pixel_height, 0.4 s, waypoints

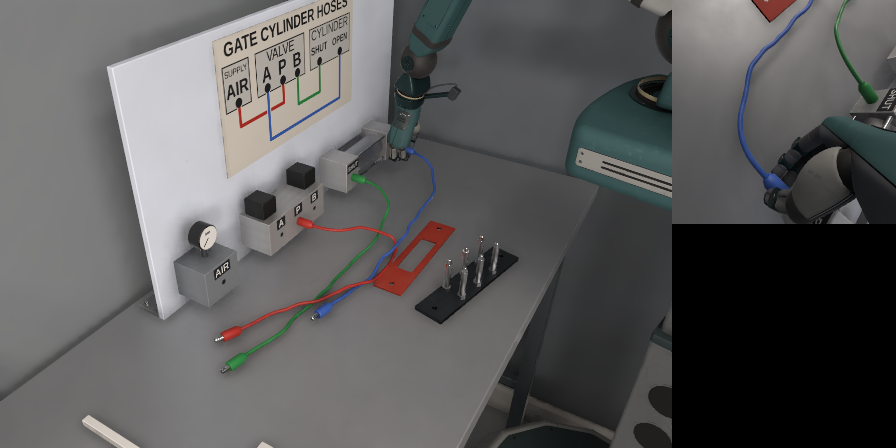R 169 647 1290, 23 76 61, -53 62 -58, 11, tips 15 35 123, 21 61 124, 5 61 125. Base. Camera 713, 0 55 83, 100 0 0

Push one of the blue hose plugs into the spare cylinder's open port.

R406148064500496499489t499516494i500491497m500491496
